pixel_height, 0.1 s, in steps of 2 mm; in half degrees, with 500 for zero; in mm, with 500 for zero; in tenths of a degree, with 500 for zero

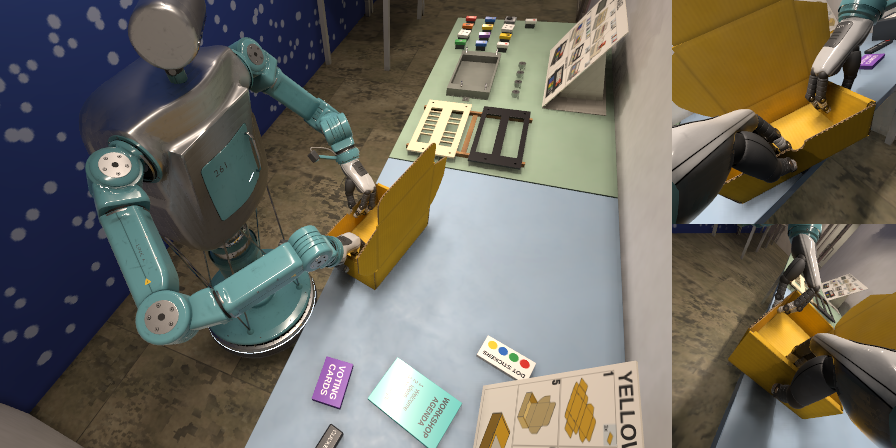R -59 773 536, 0 100 0, 65 0 76, 20, tips 15 40 123, 21 74 125, 4 75 124. L -30 757 697, -20 94 -27, -79 1 61, 0, tips 15 -39 124, 22 -51 124, 3 -51 125. Base. Camera 1590, -8 75 65, 99 11 0

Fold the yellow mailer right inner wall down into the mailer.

R346265409500500500484t504521491i500486497m500495499 L355212414501500501500t503469484i498512495m502516491 B500500500
